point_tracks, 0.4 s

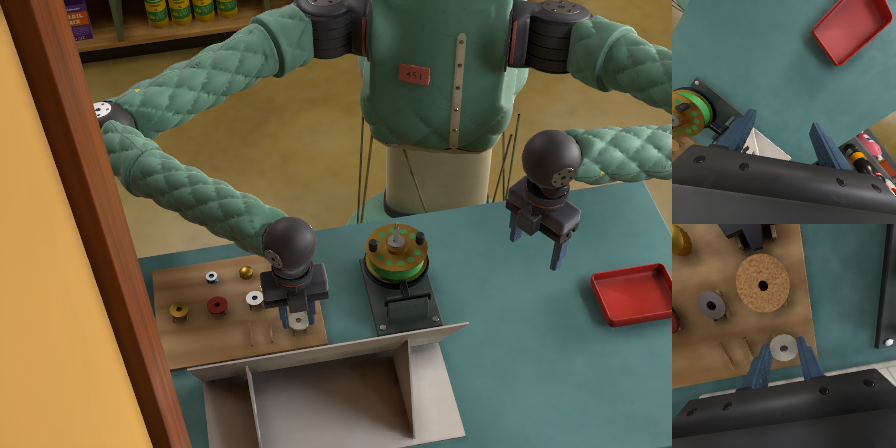R -67 168 1827, 4 66 75, 98 -16 8, 35. L 330 39 1695, 4 66 75, 68 54 -50, 75. Camera 1514, -4 -66 -75
0: (292.4, 275.9, 1.737)
1: (282.1, 320.1, 1.825)
2: (312.3, 315.1, 1.829)
10: (543.5, 197.8, 1.605)
11: (557.7, 262.8, 1.671)
12: (512.9, 231.3, 1.719)

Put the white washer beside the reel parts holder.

0: (292.7, 278.7, 1.742)
1: (283.7, 322.4, 1.830)
2: (311.2, 317.8, 1.834)
10: (543.4, 197.7, 1.605)
11: (557.6, 262.8, 1.671)
12: (512.8, 231.3, 1.719)
